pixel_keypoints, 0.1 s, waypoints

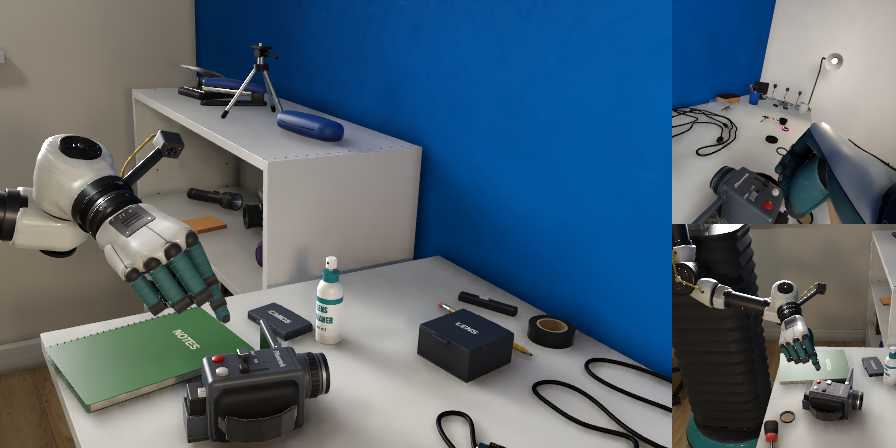R -116 87 678, 54 82 16, 45 -12 -89, 0, tips 21 44 81, 17 48 124, 6 44 74, -10 40 67, -22 39 60. Camera 441, 4 -94 -33

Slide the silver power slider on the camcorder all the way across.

R326504552t501501500i500501501m500500500r500500500l500500500
